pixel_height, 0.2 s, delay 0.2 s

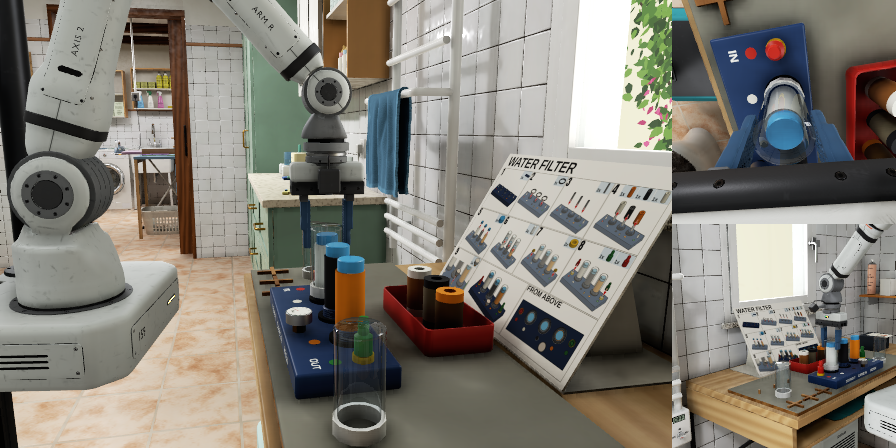R -15 169 797, 0 100 0, 99 0 13, 51. Base. Camera 309, 0 18 98, 100 0 0

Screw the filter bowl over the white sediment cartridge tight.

R326239141500604500490 B500500500
